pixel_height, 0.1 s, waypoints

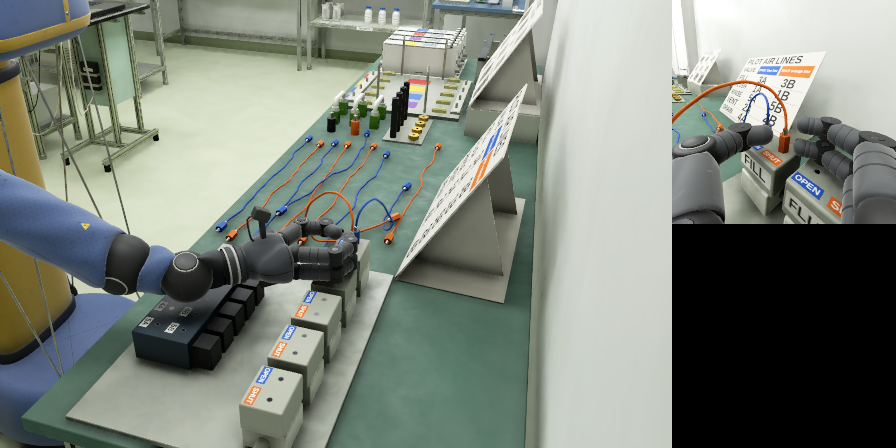R 29 507 850, 91 -2 42, 42 -5 -91, 24, tips 0 -24 158, 15 23 160, -15 22 160. Camera 622, 1 49 87, 100 -2 0

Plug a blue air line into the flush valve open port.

R333236123500500501501t500499500i500501500m500500500
